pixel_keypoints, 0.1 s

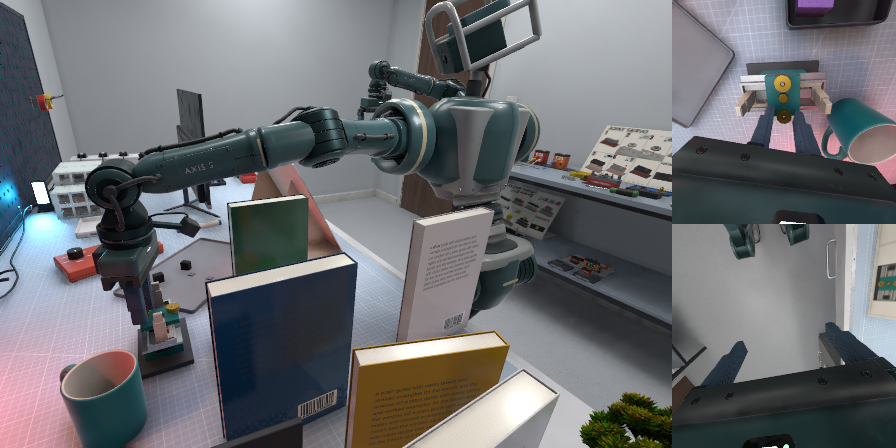R 139 -331 1211, -5 93 38, -86 15 -48, 110. L -311 138 534, -5 93 37, 24 37 -90, 27. Base. Camera 432, 5 -93 -38

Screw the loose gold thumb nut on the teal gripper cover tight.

R540312500 L293525498310636509303615491 B500500500
